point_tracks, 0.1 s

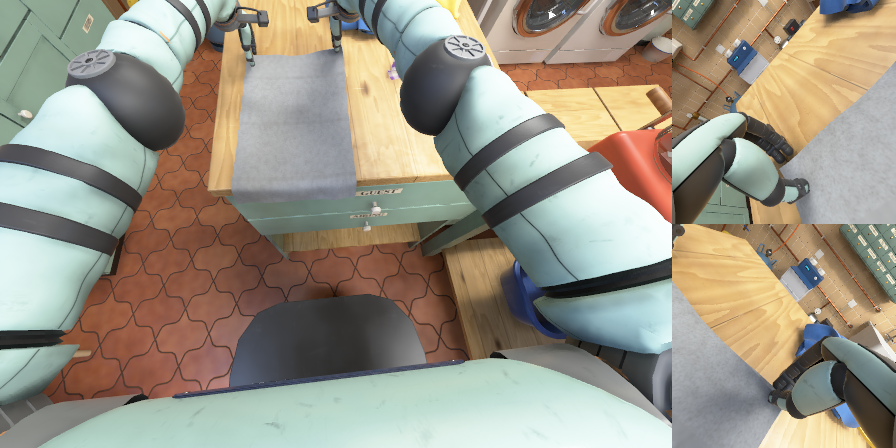R 0 -438 551, -4 29 96, -17 -94 28, 0, tips 12 34 103, 14 48 105, 3 46 104. L -209 -418 555, -2 34 94, 10 94 -34, 30, tips 13 -19 104, 18 -60 105, 3 -61 105. Base. Head -6 54. Camera 1219, 3 -34 -94
0: (337.1, -19.8, 0.437)
1: (335.6, 47.9, 0.549)
2: (334.2, 42.0, 0.554)
3: (0.012, 0.034, 0.103)
4: (0.014, 0.048, 0.105)
5: (0.003, 0.046, 0.104)
10: (230.5, -9.1, 0.442)
11: (250.3, 61.4, 0.547)
12: (250.8, 47.8, 0.564)
13: (0.013, -0.019, 0.104)
14: (0.018, -0.060, 0.105)
15: (0.003, -0.061, 0.105)
base: (0.000, 0.000, 0.000)
head: (-0.100, 0.949)

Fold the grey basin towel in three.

0: (337.6, -19.4, 0.437)
1: (335.9, 48.1, 0.549)
2: (334.5, 42.3, 0.554)
3: (0.016, 0.055, 0.093)
4: (0.016, 0.033, 0.098)
5: (0.004, 0.041, 0.102)
10: (231.5, -6.3, 0.446)
11: (250.9, 63.4, 0.550)
12: (251.4, 49.7, 0.567)
13: (0.013, -0.018, 0.105)
